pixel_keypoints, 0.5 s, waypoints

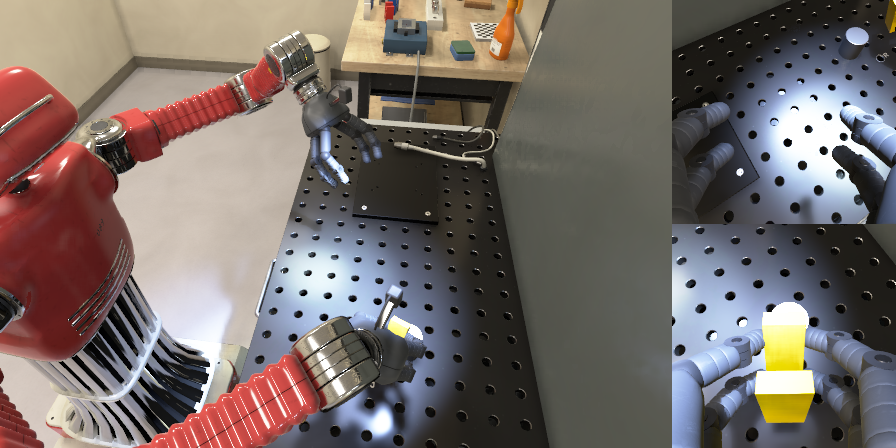R 85 183 643, 36 17 91, 83 38 -40, 23, tips 18 -19 146, 18 20 146, -18 20 145, -18 -20 145. L 36 -112 815, 52 83 20, -66 54 -52, 85, tips 18 51 147, 18 -50 147, -18 -50 147, -18 50 147. Camera 703, 0 -69 -72

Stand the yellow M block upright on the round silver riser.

R541688570564637543579650552t500524489i500466483m500466483r500533484 L486332500499433498535394502t500500500i500500500m500500500r500500500
